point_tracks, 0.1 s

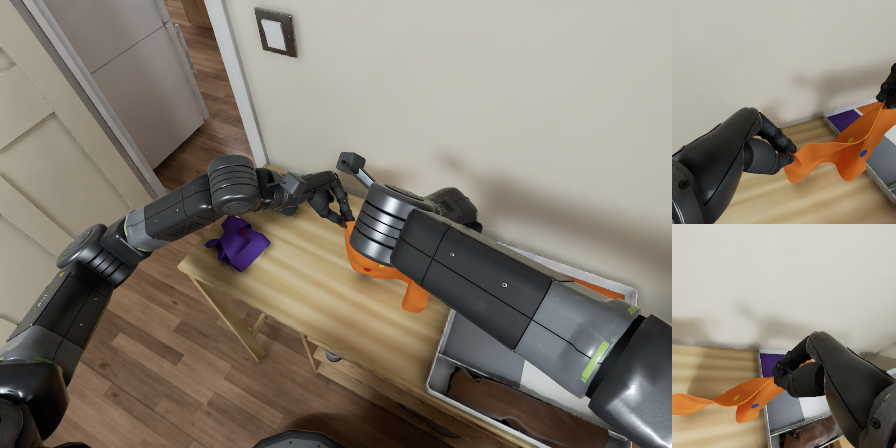R 151 12 574, 9 41 91, 82 -54 16, 0, tips 16 42 125, 25 51 126, 7 46 125, -10 43 56, -22 41 51. L 16 -11 679, 55 64 54, -46 77 -44, 0, tips 15 -39 125, 25 -48 125, 7 -49 126, -10 -43 56, -22 -42 51. Base. Camera 1613, -5 -58 -81
0: (445.5, 193.7, 0.465)
1: (426.4, 234.2, 0.572)
2: (436.3, 227.2, 0.576)
3: (0.016, 0.042, 0.125)
4: (0.025, 0.051, 0.126)
5: (0.007, 0.046, 0.125)
6: (-0.010, 0.043, 0.056)
7: (-0.022, 0.041, 0.051)
10: (305.6, 170.3, 0.615)
11: (341.4, 221.0, 0.675)
12: (346.3, 212.8, 0.684)
13: (0.015, -0.039, 0.125)
14: (0.025, -0.048, 0.125)
15: (0.007, -0.049, 0.126)
16: (-0.010, -0.043, 0.056)
17: (-0.022, -0.042, 0.051)
base: (0.000, 0.000, 0.000)

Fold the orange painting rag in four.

0: (447.5, 200.0, 0.466)
1: (425.4, 238.2, 0.574)
2: (434.0, 230.1, 0.579)
3: (0.016, 0.055, 0.119)
4: (0.022, 0.044, 0.124)
5: (0.006, 0.040, 0.122)
7: (-0.021, 0.041, 0.052)
10: (302.2, 165.1, 0.599)
11: (334.6, 216.9, 0.668)
12: (339.8, 208.6, 0.676)
13: (0.016, -0.054, 0.120)
14: (0.022, -0.042, 0.123)
15: (0.006, -0.042, 0.123)
17: (-0.021, -0.042, 0.051)
